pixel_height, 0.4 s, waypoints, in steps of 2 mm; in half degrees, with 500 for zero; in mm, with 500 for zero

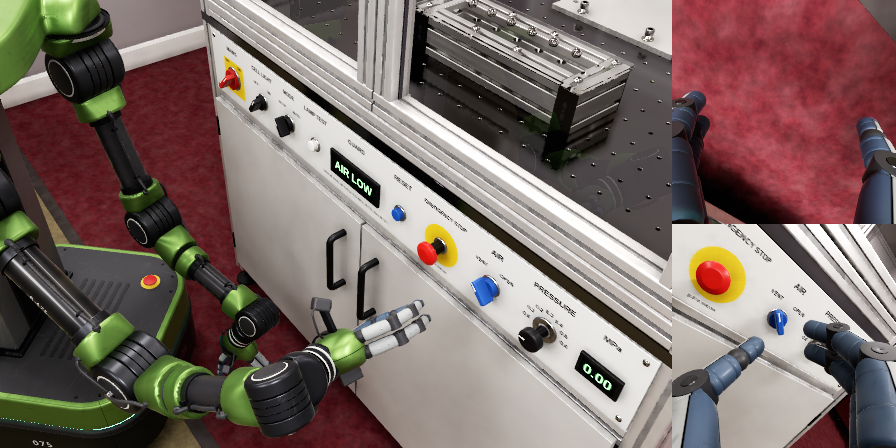R 107 746 642, 87 -15 46, 24 -69 -68, 34, tips 0 -26 145, 12 25 147, -12 25 147. L -217 1390 992, 10 99 -7, -94 11 33, 126, tips 0 75 145, 12 -74 147, -12 -74 147. Camera 1492, 0 67 75, 100 0 0

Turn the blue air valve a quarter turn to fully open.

R466299369500500500486t500508500i500492500m500492500 L246376051
